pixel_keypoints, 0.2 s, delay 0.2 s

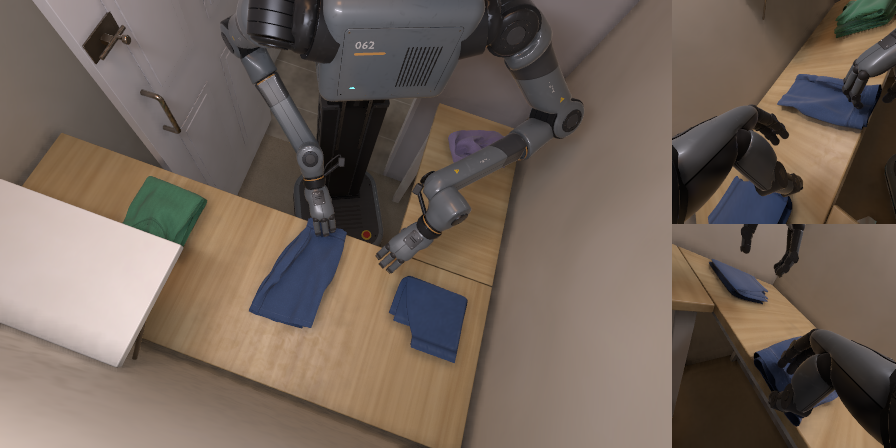R -28 -4 1114, 3 50 86, 20 84 -50, 38, tips 17 20 123, 26 74 125, 6 74 125, -15 74 121. L 155 73 989, -10 31 94, 76 -59 28, 59, tips 17 -9 124, 27 -84 125, 6 -85 125, -16 -85 121. Base. Camera 1887, 8 -33 -94

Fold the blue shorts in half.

R487472514487488515491515513t500498500i500502500m500502500r500502500 L568520500564526499546550501t500500500i500500500m500500500r500500500 B500500500
